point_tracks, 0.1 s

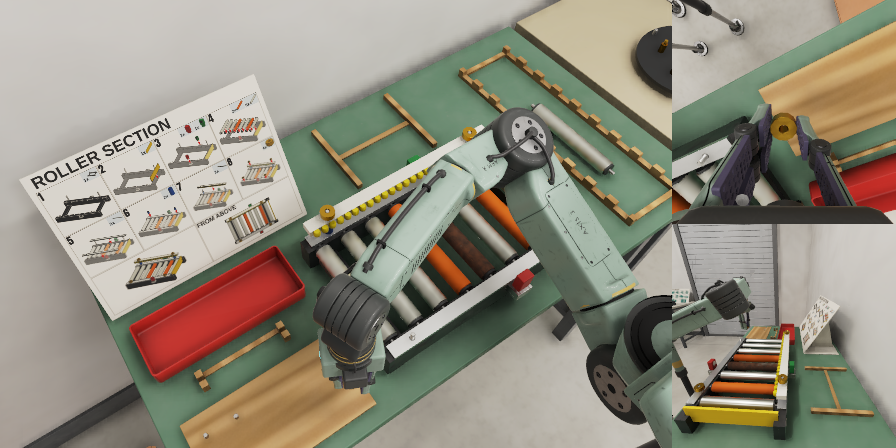R 22 234 867, 2 54 84, -99 11 -5, 26. Base. Camera 1815, -2 -55 -84
0: (350.1, 348.8, 0.766)
1: (364.5, 375.0, 0.868)
2: (334.8, 378.8, 0.866)
base: (0.000, 0.000, 0.000)

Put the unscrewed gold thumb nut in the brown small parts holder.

0: (345.5, 360.4, 0.791)
1: (356.7, 389.1, 0.890)
2: (334.2, 384.5, 0.894)
